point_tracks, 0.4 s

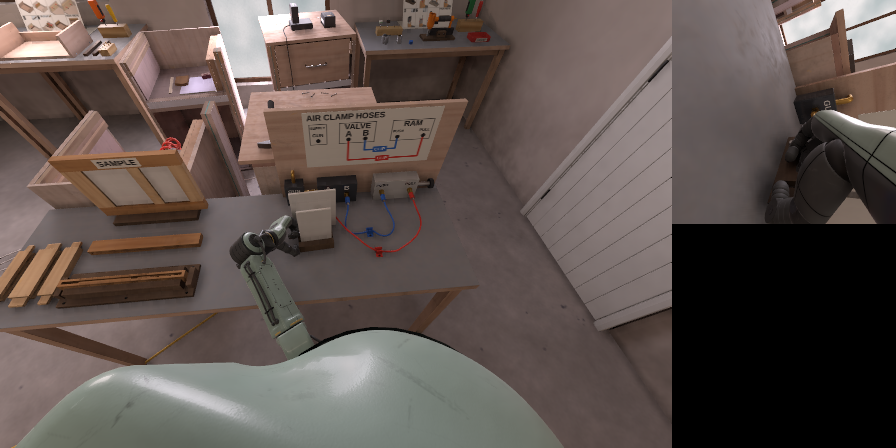R -131 62 937, 58 39 72, -14 -82 56, 18, tips 22 30 129, 23 82 130, 8 52 89, -13 49 80. Base. Head 28 53. Camera 1601, 0 -60 -80
0: (272.1, 227.7, 0.851)
1: (298.0, 245.3, 0.927)
2: (297.3, 236.1, 0.948)
3: (0.022, 0.030, 0.129)
4: (0.023, 0.082, 0.130)
5: (0.008, 0.052, 0.089)
6: (-0.013, 0.049, 0.080)
base: (0.000, 0.000, 0.000)
head: (0.495, 0.930)

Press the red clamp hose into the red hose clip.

0: (265.9, 228.0, 0.840)
1: (292.5, 245.9, 0.915)
2: (292.0, 236.4, 0.936)
4: (0.023, 0.082, 0.131)
